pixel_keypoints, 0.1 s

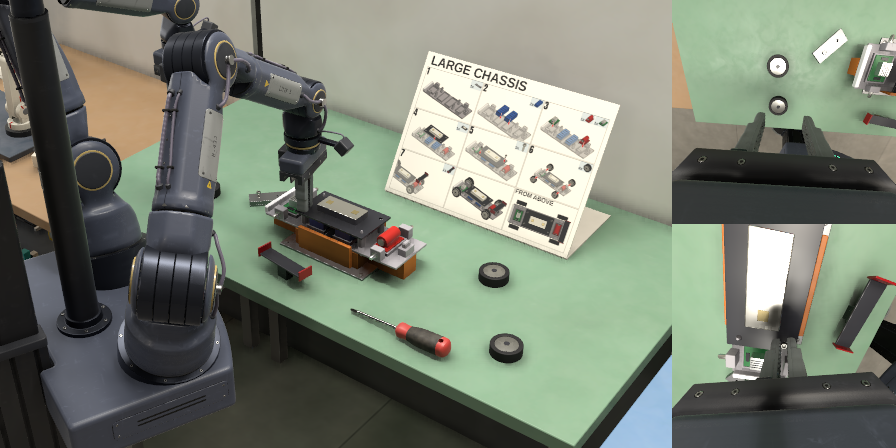R -60 -40 1930, 1 84 55, -40 50 -77, 8. L -289 -216 1969, 1 84 54, 79 33 -52, 48. Base. Camera 1101, -1 -84 -54

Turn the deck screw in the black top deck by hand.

R466384500472465497464469503 B500500500
